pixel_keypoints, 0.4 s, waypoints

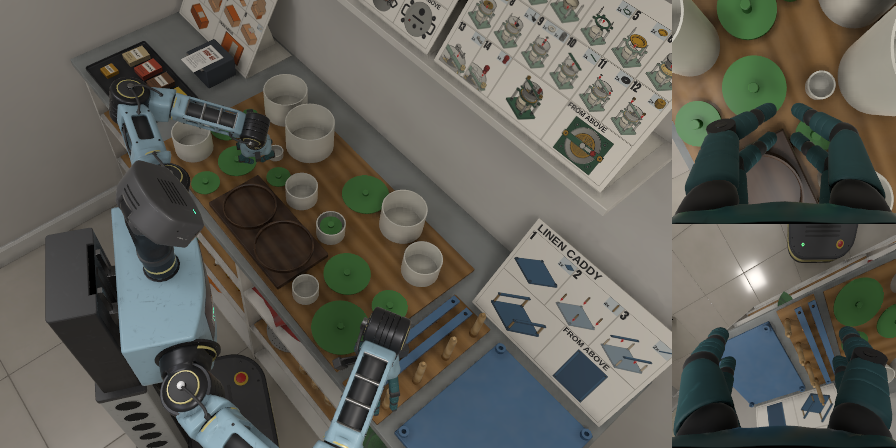R 79 306 1263, -4 56 83, -25 -81 53, 112, tips 19 -66 131, 19 66 131, -19 66 131, -19 -66 131. L -229 -200 1795, -12 17 98, 98 -16 14, 14, tips 19 15 131, 19 -16 131, -19 -16 131, -19 16 131. Base. Camera 1492, 4 -55 -83

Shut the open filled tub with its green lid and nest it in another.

R544691500547772500529680500r500500500 L386382504387401503379406501t500499500i500500500m500499501r500501500 B500500500
